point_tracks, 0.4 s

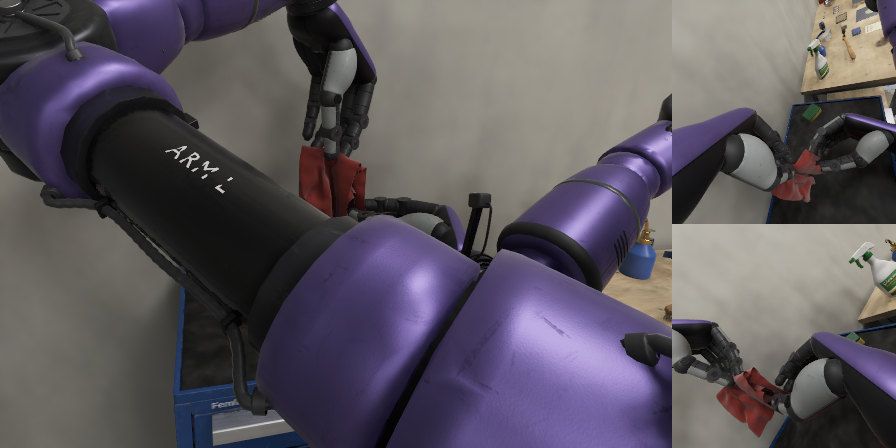R 53 -19 824, -84 -22 50, 55 -24 80, 17, tips 26 60 217, 36 105 219, 7 102 219, -22 103 213, -48 106 191. L 0 -141 814, -15 97 18, -53 7 -84, 0, tips 26 -71 217, 37 -95 220, 7 -89 219, -22 -88 212, -49 -92 191. Camera 431, 5 -95 -32
0: (423.4, 227.2, 0.764)
1: (358.3, 215.2, 0.809)
2: (368.2, 210.7, 0.839)
3: (0.026, 0.060, 0.217)
4: (0.036, 0.105, 0.219)
5: (0.007, 0.102, 0.219)
6: (-0.022, 0.103, 0.213)
7: (-0.048, 0.106, 0.191)
10: (344.9, 79.6, 0.793)
11: (332.2, 146.2, 0.805)
12: (337.9, 147.0, 0.822)
13: (0.026, -0.071, 0.217)
14: (0.037, -0.095, 0.220)
15: (0.007, -0.089, 0.219)
16: (-0.022, -0.088, 0.212)
17: (-0.049, -0.092, 0.191)

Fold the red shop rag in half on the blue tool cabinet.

0: (423.5, 227.1, 0.764)
1: (359.9, 214.4, 0.814)
2: (366.7, 211.3, 0.835)
3: (0.026, 0.065, 0.217)
4: (0.036, 0.099, 0.219)
5: (0.007, 0.094, 0.219)
6: (-0.022, 0.095, 0.213)
7: (-0.048, 0.098, 0.191)
10: (345.0, 79.4, 0.792)
11: (332.3, 146.0, 0.805)
12: (338.0, 146.8, 0.822)
13: (0.029, -0.095, 0.208)
14: (0.036, -0.081, 0.214)
15: (0.008, -0.082, 0.216)
16: (-0.022, -0.089, 0.212)
